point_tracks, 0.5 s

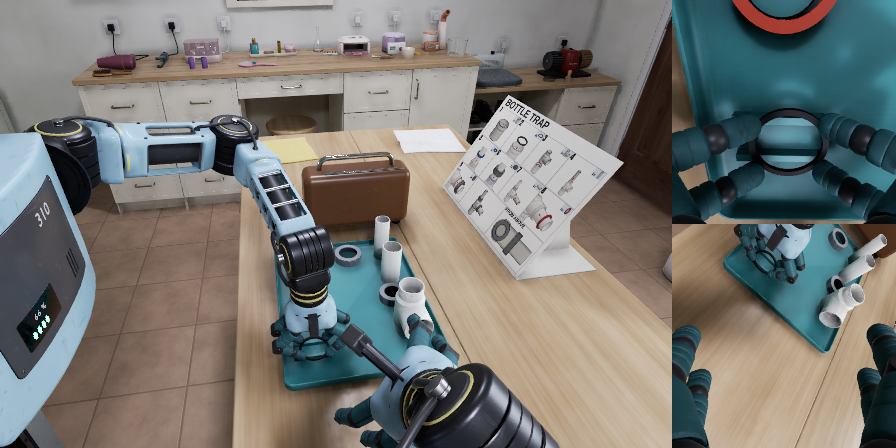R 63 173 478, -12 19 98, 64 -74 22, 112, tips 19 -66 131, 19 66 131, -19 66 131, -19 -66 131. L -41 224 753, 1 83 56, 98 -11 15, 32, tips 19 28 112, 19 -21 110, -19 -21 110, -19 27 112. Base. Camera 608, -1 -83 -55
0: (427.3, 401.5, 0.360)
1: (354.9, 427.5, 0.463)
2: (426.6, 330.9, 0.492)
3: (0.019, -0.066, 0.131)
4: (0.019, 0.066, 0.131)
5: (-0.019, 0.066, 0.131)
6: (-0.019, -0.066, 0.131)
10: (308.6, 300.6, 0.686)
11: (326.5, 348.1, 0.757)
12: (296.9, 352.7, 0.749)
13: (0.019, 0.028, 0.112)
14: (0.019, -0.021, 0.110)
15: (-0.019, -0.021, 0.110)
16: (-0.019, 0.027, 0.112)
base: (0.000, 0.000, 0.000)

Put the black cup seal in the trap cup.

0: (409.1, 467.7, 0.367)
1: (325.4, 428.1, 0.480)
2: (423.6, 364.5, 0.489)
10: (308.4, 298.2, 0.683)
11: (321.0, 347.1, 0.752)
12: (301.1, 350.0, 0.747)
13: (0.019, 0.021, 0.108)
14: (0.019, -0.019, 0.107)
15: (-0.019, -0.019, 0.107)
16: (-0.019, 0.018, 0.107)
